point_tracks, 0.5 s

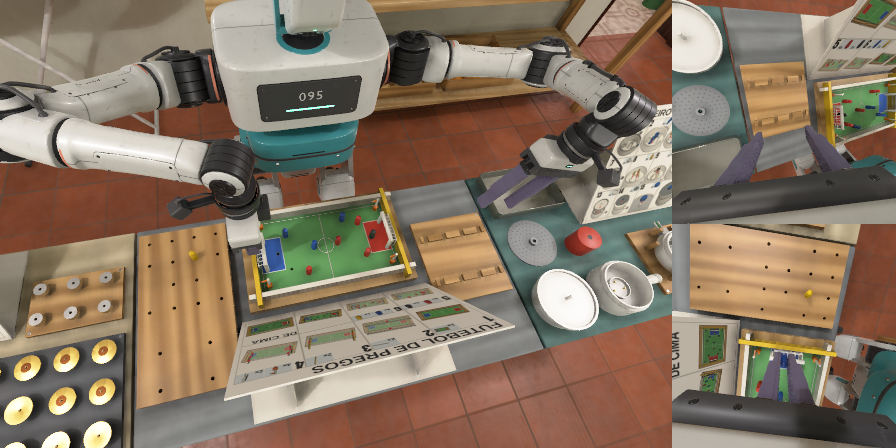R -168 42 694, -9 45 89, -22 -88 42, 12. L 349 -50 744, -40 49 77, -88 1 -47, 76. Base. Camera 747, 8 -46 -89
0: (242.6, 215.5, 0.587)
1: (252.2, 251.1, 0.687)
2: (250.2, 236.6, 0.701)
10: (546.1, 165.3, 0.651)
11: (481.9, 199.3, 0.722)
12: (511.8, 200.4, 0.767)
base: (0.000, 0.000, 0.000)

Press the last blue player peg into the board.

0: (286.9, 232.7, 0.615)
1: (290.0, 262.1, 0.717)
2: (288.4, 253.2, 0.726)
10: (546.1, 165.4, 0.652)
11: (481.9, 199.3, 0.722)
12: (511.8, 200.4, 0.767)
